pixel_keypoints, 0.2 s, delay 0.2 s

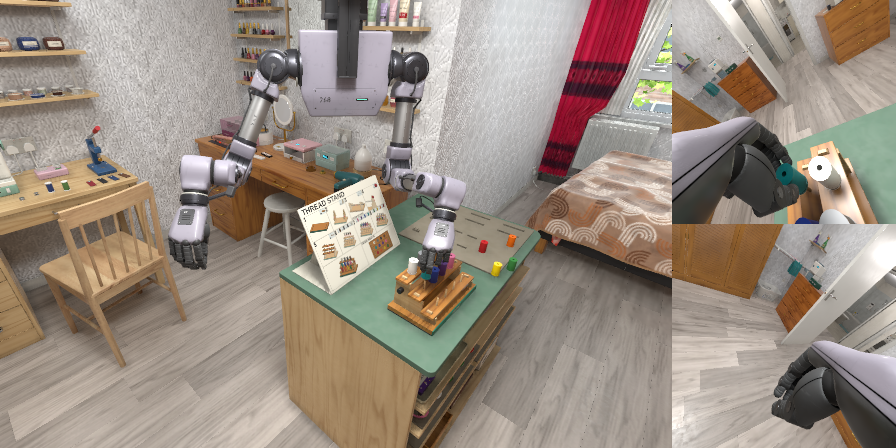R -327 93 843, -1 87 50, -1 50 -87, 3, tips 15 37 125, 21 56 125, 5 55 125, -12 57 122, -30 57 109. L 265 120 999, -1 87 50, 40 -45 80, 22, tips 15 -28 124, 22 -66 125, 5 -64 125, -11 -41 62, -27 -38 56. Base. Camera 1510, 2 -87 -49

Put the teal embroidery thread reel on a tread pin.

R357491500369549504364561496t499501499i500500500m500501501r500500500l500500500 L596509503590559496588566508t500495499i500503499m500504499r500499497l500499498 B500500500
